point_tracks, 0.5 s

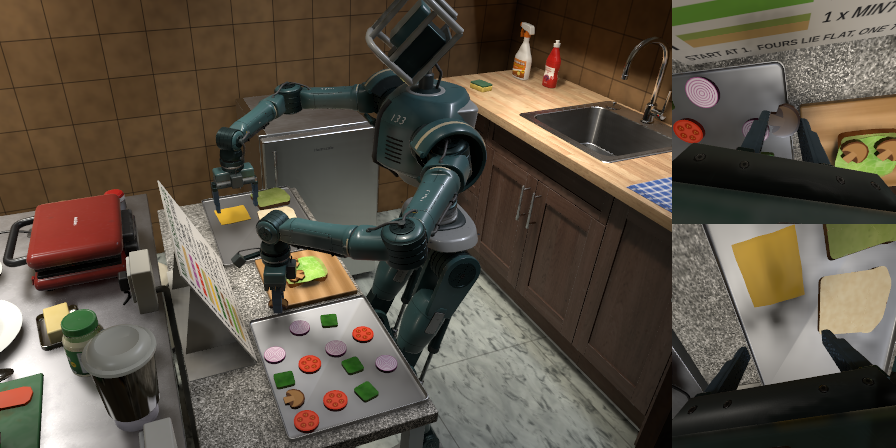R -293 -56 1671, 0 85 52, 92 -20 32, 100. L -137 184 1345, 0 85 52, 0 -52 85, 40. Base. Camera 915, 0 -85 -52
0: (231.9, 167.2, 1.608)
1: (215.7, 207.9, 1.651)
2: (255.7, 200.1, 1.690)
10: (274.9, 259.0, 1.283)
11: (278.6, 292.5, 1.371)
12: (276.5, 308.6, 1.320)
base: (0.000, 0.000, 0.000)

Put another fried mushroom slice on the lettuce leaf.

10: (305.1, 226.0, 1.366)
11: (310.8, 259.9, 1.452)
12: (302.3, 273.0, 1.404)
